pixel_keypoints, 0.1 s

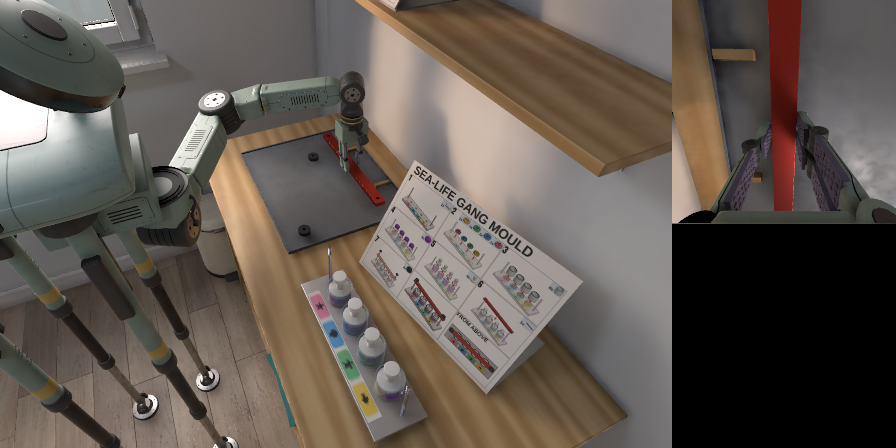R 47 -191 1299, 1 69 72, -91 31 -28, 30. Base. Camera 853, -1 -70 -72

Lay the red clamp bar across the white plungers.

R508349459513398461501404463 B500500500
